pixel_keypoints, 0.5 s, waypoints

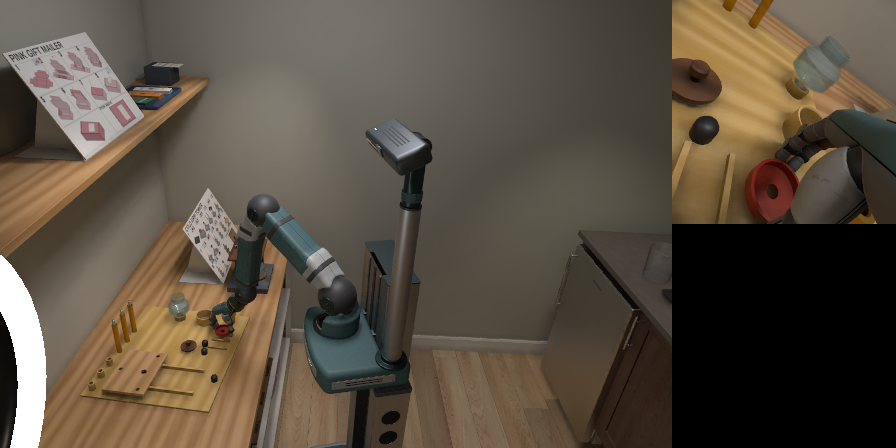R -420 390 1843, -4 89 46, -82 -29 49, 64, tips 15 7 125, 24 86 126, 7 86 126. Base. Camera 1252, 4 -88 -47

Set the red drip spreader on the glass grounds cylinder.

R385616500394661502380649498t500505500i500491500m500492500
